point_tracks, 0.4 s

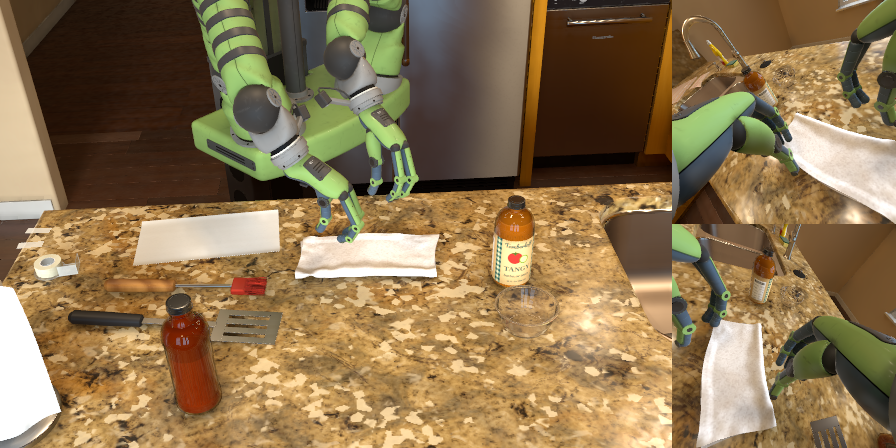R -7 8 1369, 8 75 66, 84 30 -45, 33, tips 15 17 147, 23 65 144, 6 65 143. L 85 -62 1464, 0 89 45, -74 -30 60, 33, tips 15 -17 147, 23 -65 144, 6 -65 144. Camera 878, -6 -83 -56
0: (324.4, 172.7, 1.290)
1: (318.0, 222.9, 1.381)
2: (343.8, 232.2, 1.358)
3: (0.015, 0.017, 0.147)
4: (0.023, 0.065, 0.144)
5: (0.006, 0.065, 0.143)
10: (383.1, 127.6, 1.411)
11: (370.1, 185.3, 1.480)
12: (392.5, 193.2, 1.449)
13: (0.015, -0.017, 0.147)
14: (0.023, -0.065, 0.144)
15: (0.006, -0.065, 0.144)

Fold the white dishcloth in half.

0: (343.4, 174.9, 1.289)
1: (327.2, 226.2, 1.377)
2: (366.3, 227.4, 1.370)
3: (0.015, 0.007, 0.145)
4: (0.023, 0.074, 0.144)
5: (0.006, 0.075, 0.143)
10: (362.7, 130.7, 1.414)
11: (344.9, 191.5, 1.471)
12: (380.3, 195.5, 1.451)
13: (0.015, -0.007, 0.146)
14: (0.023, -0.074, 0.144)
15: (0.006, -0.074, 0.144)
